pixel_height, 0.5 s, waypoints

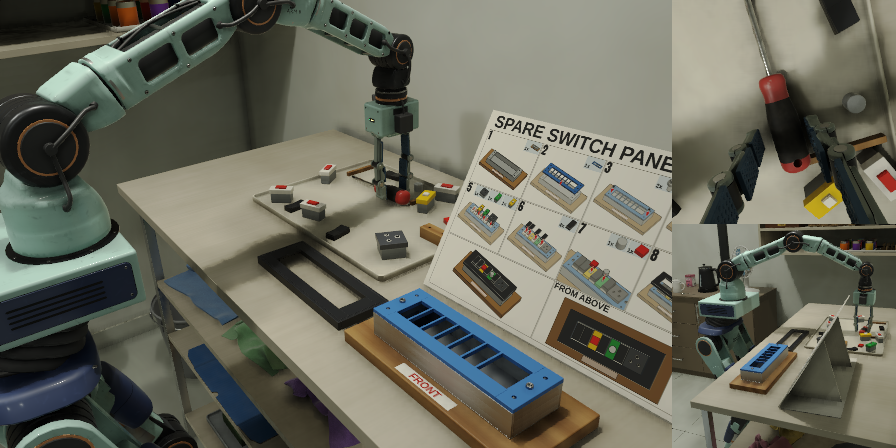R 92 506 1215, 0 100 0, 86 0 52, 47. Base. Camera 545, -2 44 90, 100 6 0

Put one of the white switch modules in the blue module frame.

R404158099504523502517 B500500500
